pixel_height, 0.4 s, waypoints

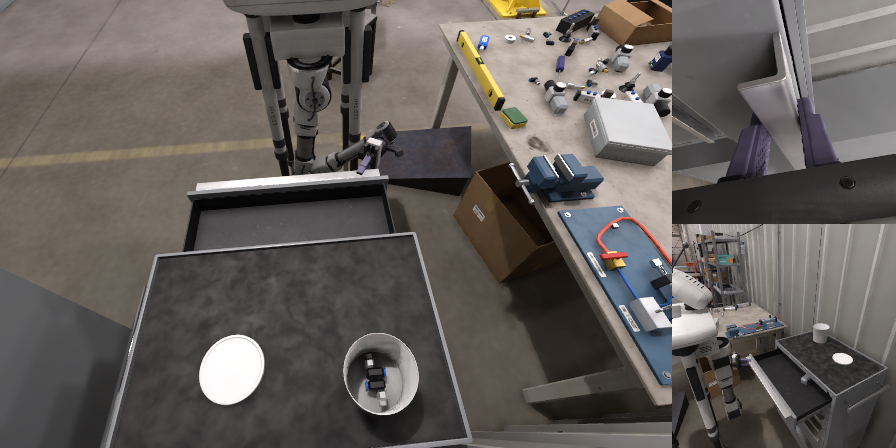R 66 755 690, -45 0 -89, 0 -100 0, 24. Camera 819, -1 83 55, 100 2 0

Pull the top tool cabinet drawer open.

R359169065501500500477
